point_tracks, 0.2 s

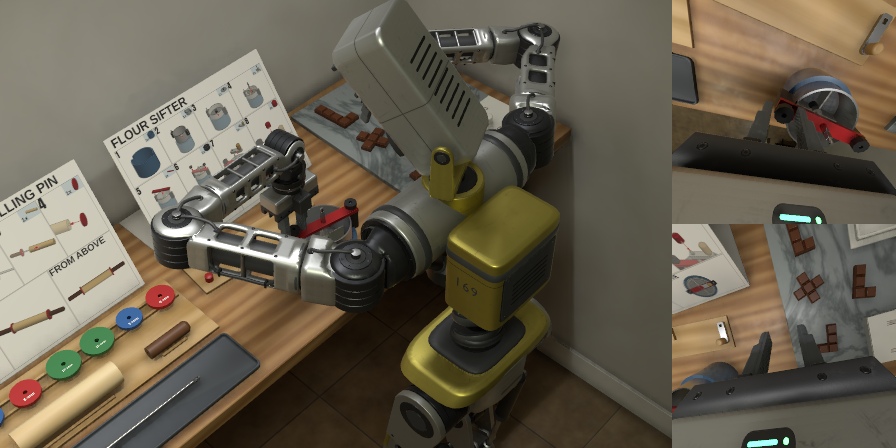R 81 -243 2050, -17 49 86, 76 -49 43, 36. L -83 10 1870, 6 70 71, 69 -54 48, 32. Base. Camera 1475, -6 -70 -71
0: (384.2, 76.7, 1.947)
1: (362.8, 116.8, 2.038)
2: (382.0, 105.3, 2.062)
10: (287.3, 183.6, 1.785)
11: (302.1, 221.0, 1.883)
12: (283.4, 235.4, 1.857)
base: (0.000, 0.000, 0.000)

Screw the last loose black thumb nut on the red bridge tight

0: (384.3, 76.7, 1.947)
1: (362.9, 116.8, 2.038)
2: (382.1, 105.2, 2.062)
10: (287.7, 183.8, 1.785)
11: (297.4, 219.3, 1.887)
12: (288.9, 237.5, 1.852)
